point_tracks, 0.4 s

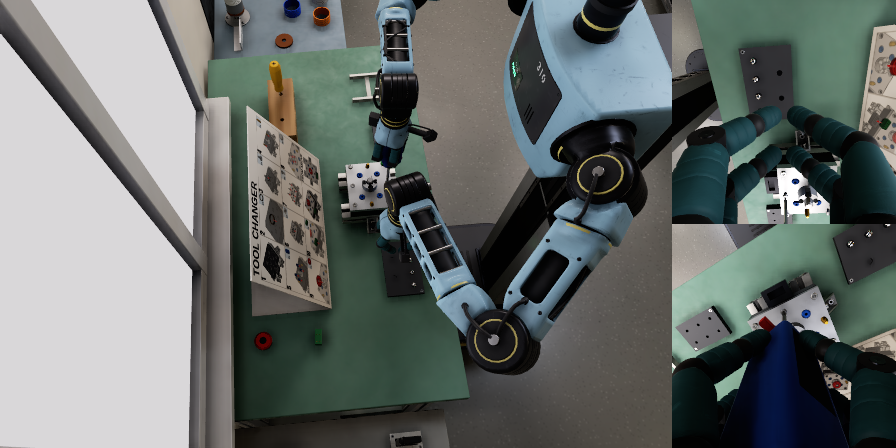R 122 -161 1207, 2 40 92, -37 86 -36, 19, tips 20 -17 129, 19 18 130, -19 17 130, -19 -17 130. L 132 38 1156, 2 41 91, -100 2 2, 3, tips 19 10 131, 19 -10 131, -19 -9 131, -19 10 131. Base. Camera 2106, -2 -41 -91
0: (393.2, 121.1, 1.097)
1: (392.0, 144.6, 1.214)
2: (386.3, 158.5, 1.200)
3: (0.020, -0.017, 0.129)
4: (0.019, 0.018, 0.130)
5: (-0.019, 0.017, 0.130)
6: (-0.019, -0.017, 0.130)
10: (401.0, 216.8, 1.047)
11: (390.6, 240.6, 1.157)
12: (401.4, 240.3, 1.156)
13: (0.019, 0.010, 0.131)
14: (0.019, -0.010, 0.131)
15: (-0.019, -0.009, 0.131)
16: (-0.019, 0.010, 0.131)
base: (0.000, 0.000, 0.000)

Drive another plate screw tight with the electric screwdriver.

0: (392.8, 121.8, 1.099)
1: (390.5, 147.9, 1.213)
2: (387.0, 156.4, 1.205)
3: (0.018, 0.009, 0.116)
4: (0.019, -0.021, 0.105)
5: (-0.019, -0.021, 0.105)
6: (-0.017, 0.022, 0.104)
10: (401.0, 216.7, 1.047)
11: (390.7, 240.5, 1.157)
12: (401.5, 240.3, 1.156)
13: (0.019, 0.010, 0.130)
14: (0.019, -0.009, 0.131)
